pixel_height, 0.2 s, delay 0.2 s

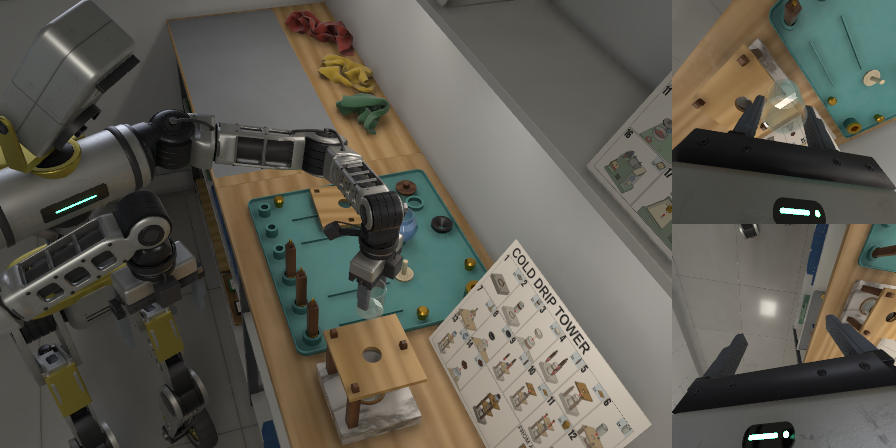R -230 844 658, 0 100 0, 77 0 63, 110. L 104 982 838, -1 100 1, 54 0 84, 53. Base. Camera 1205, 3 69 72, 100 -4 0

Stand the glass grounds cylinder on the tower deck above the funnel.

R164318361 L375325227500517500493 B500500500
